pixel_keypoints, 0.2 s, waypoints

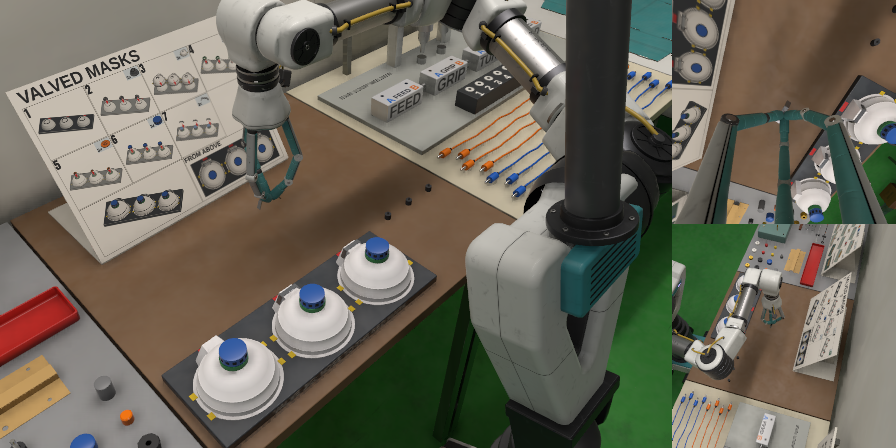R -110 -51 988, 0 74 67, 63 52 -57, 0, tips 0 -7 199, 5 3 200, -4 3 200. Base. Camera 719, 0 -74 -67

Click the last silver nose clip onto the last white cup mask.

R412401445416490449423500448t500507498i491495496m510494496 B500500500
